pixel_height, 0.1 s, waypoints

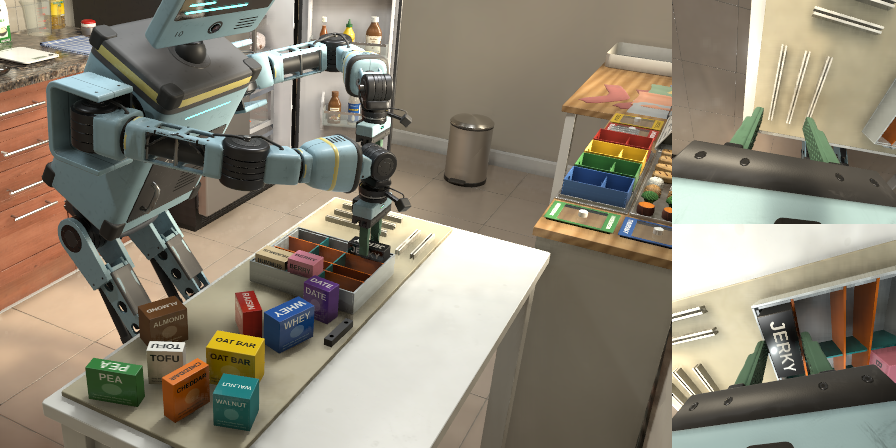R 117 790 1549, 0 100 0, -47 0 -88, 47. L 128 708 1864, 0 100 0, -48 0 -88, 56. Base. Camera 876, 2 43 90, 100 -5 0

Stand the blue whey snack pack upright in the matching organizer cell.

R369235112499499500499 L370163168499500501500 B499500500
